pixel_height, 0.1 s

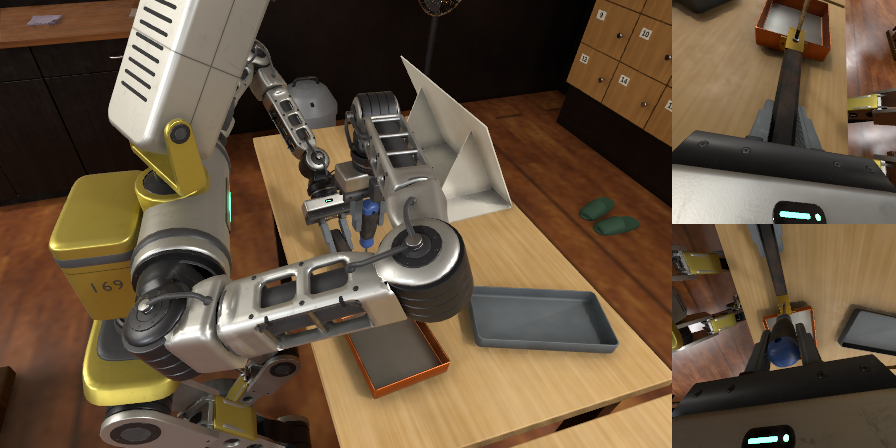R 60 516 586, 1 100 0, 93 -1 37, 33. L 16 697 698, 31 57 -76, -93 0 -37, 29. Base. Camera 732, 0 67 74, 100 -1 0

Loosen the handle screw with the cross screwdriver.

R367220214499500500467 L340247035500500500471 B500500500
